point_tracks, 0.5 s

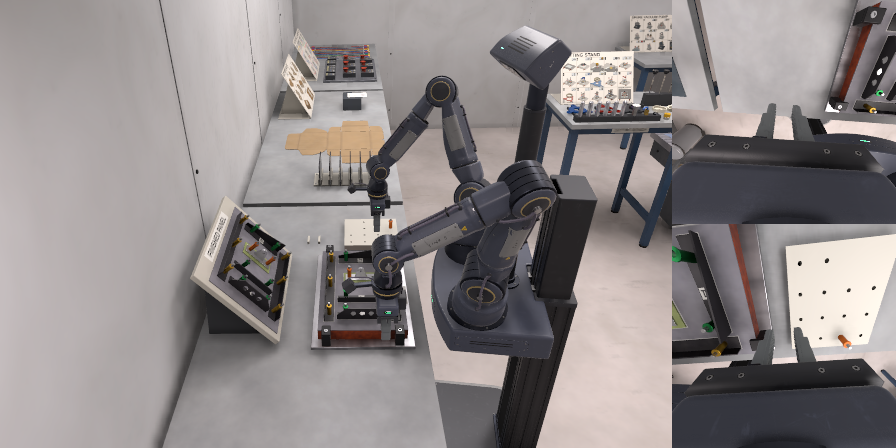R 143 6 1846, 2 85 53, 2 -53 85, 28. L 118 254 1254, 3 84 54, 2 -54 84, 22. Base. Camera 1966, -3 -84 -54
0: (376.2, 194.8, 1.782)
1: (376.0, 228.3, 1.826)
2: (375.3, 221.0, 1.866)
10: (385.6, 290.5, 1.190)
11: (384.0, 323.1, 1.272)
12: (385.0, 335.7, 1.236)
base: (0.000, 0.000, 0.000)

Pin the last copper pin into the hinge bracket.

0: (389.3, 182.0, 1.878)
1: (388.8, 214.1, 1.922)
2: (387.9, 207.4, 1.963)
10: (385.6, 290.4, 1.190)
11: (384.0, 323.1, 1.272)
12: (385.0, 335.7, 1.236)
